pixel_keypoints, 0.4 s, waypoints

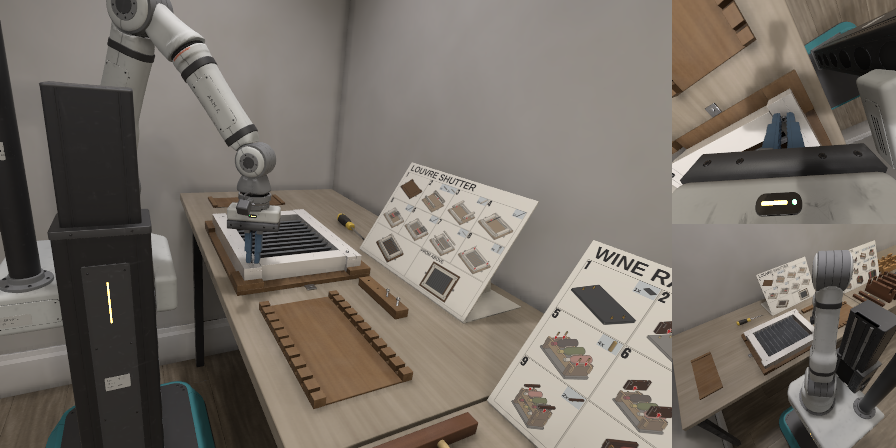R -190 76 898, -9 94 32, -100 -8 -6, 8. Base. Camera 445, 9 -94 -32

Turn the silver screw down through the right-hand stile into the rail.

R418474499419551491415546509 B500500500
